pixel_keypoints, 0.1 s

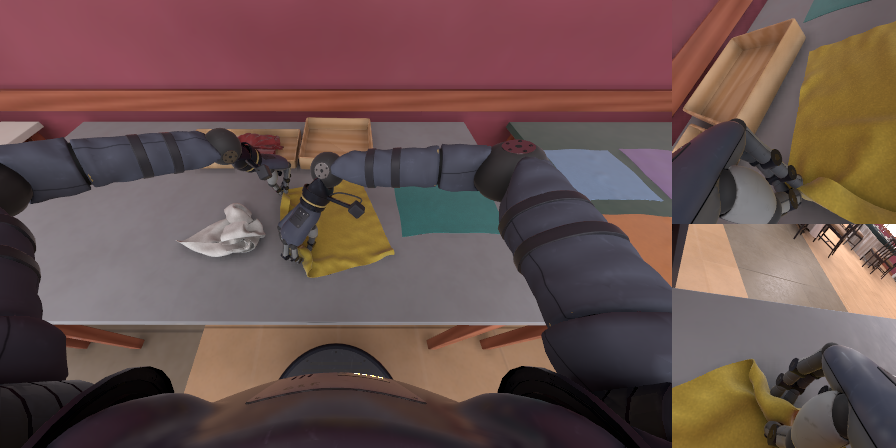R -82 72 570, -1 59 80, -71 56 -43, 22, tips 15 28 125, 24 64 126, 6 66 125, -10 40 66, -22 39 59. L -158 -105 667, 0 58 81, -64 62 -45, 0, tips 16 -36 125, 24 -48 125, 6 -48 124, -11 -43 56, -22 -42 51. Base. Head 0 54. Camera 522, 0 -58 -81

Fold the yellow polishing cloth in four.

R461499500471535496462546504t500505500i500493500m500495500r500500500l500500500 L437396500t500487496i498505498m500504498r500500500l500500500 B500500500
